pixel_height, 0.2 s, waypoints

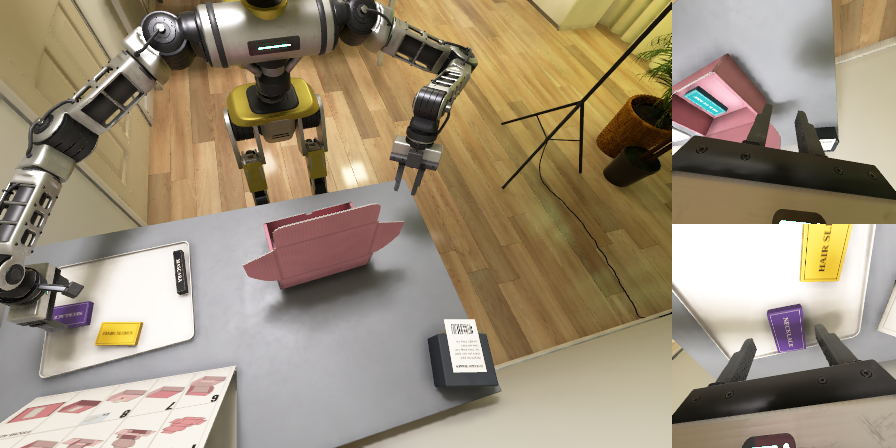R -574 730 166, -13 99 -3, 23 0 -97, 83. L 218 619 453, -5 92 -38, 94 -8 -33, 33. Base. Camera 801, 6 87 48, 100 -6 0

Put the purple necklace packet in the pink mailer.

R057308067500506501500 L405187182 B500500500
